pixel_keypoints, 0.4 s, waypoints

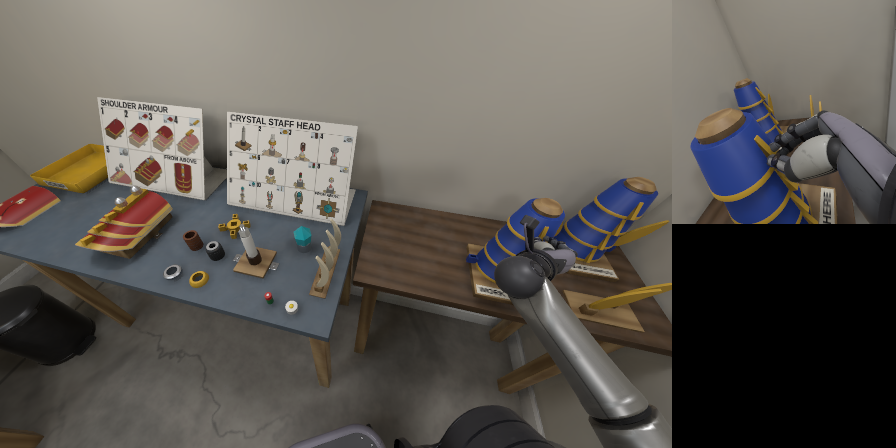R 456 39 553, 30 -35 89, 95 23 -23, 1, tips 13 31 104, 20 45 105, 6 45 105, -8 36 47. Base. Head -15 46. Camera 627, 0 -69 -72

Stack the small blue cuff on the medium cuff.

R732566500697523502711527499t500498500i500503500m500502500r500500500 B500500500
